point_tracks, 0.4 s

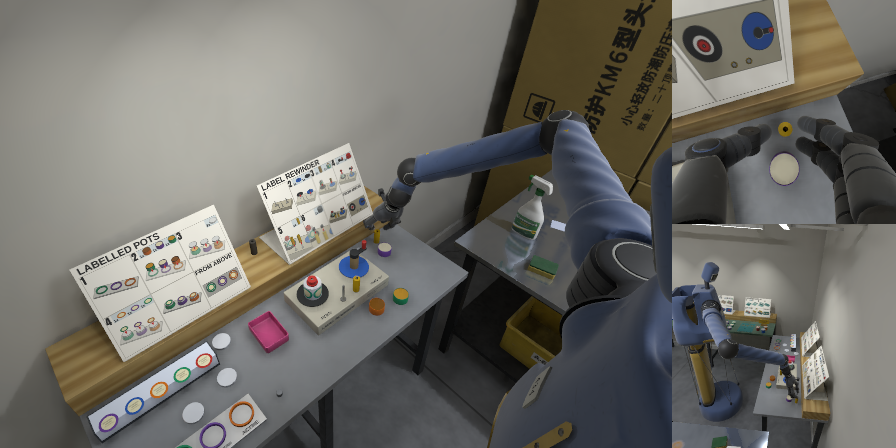R 166 4 1600, -17 38 91, 94 -23 27, 32, tips 0 -28 176, 15 27 178, -15 27 178. Base. Camera 1155, 0 -75 -66
0: (386.5, 211.3, 1.491)
1: (371.7, 225.5, 1.593)
2: (383.9, 222.4, 1.607)
3: (0.000, -0.028, 0.176)
4: (0.015, 0.027, 0.178)
5: (-0.015, 0.027, 0.178)
base: (0.000, 0.000, 0.000)

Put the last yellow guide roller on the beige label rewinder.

0: (385.1, 218.6, 1.523)
1: (370.7, 232.0, 1.625)
2: (382.7, 228.9, 1.639)
